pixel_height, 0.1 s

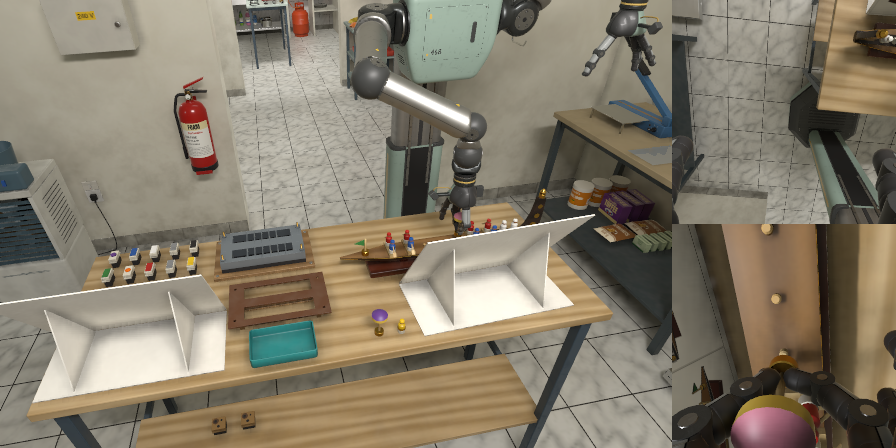R 336 745 1007, 1 100 -7, -14 7 99, 1, tips 0 -11 143, 23 77 145, 0 7 144, -23 77 145. L 749 354 1200, 0 100 0, -98 0 -20, 126, tips 0 76 145, 23 -102 129, 0 -74 147, -23 -102 129. Base. Camera 850, -2 58 81, 100 3 0

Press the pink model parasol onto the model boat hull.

R457230095500500500499t500514494i500500500m500478488r500500500 L611067496500500500500t500500500i500499499r500499499 B500500500
